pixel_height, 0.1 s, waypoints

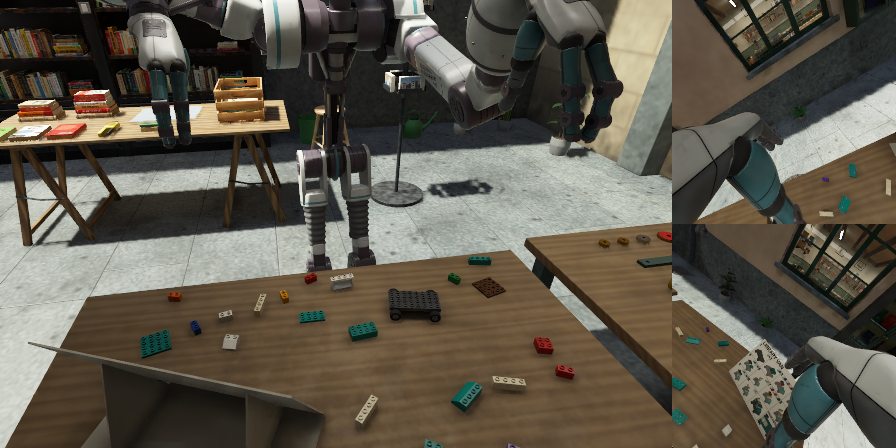R -269 199 674, 0 100 0, 27 0 -96, 119, tips 21 -14 152, 30 130 154, 6 130 155. L 281 152 549, -1 100 0, -27 0 96, 119, tips 21 14 152, 30 -130 154, 6 -130 154. Base. Camera 723, 0 52 86, 100 1 0

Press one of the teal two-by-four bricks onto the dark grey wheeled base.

R178122524500500500500t500500500 L536111572500500499500
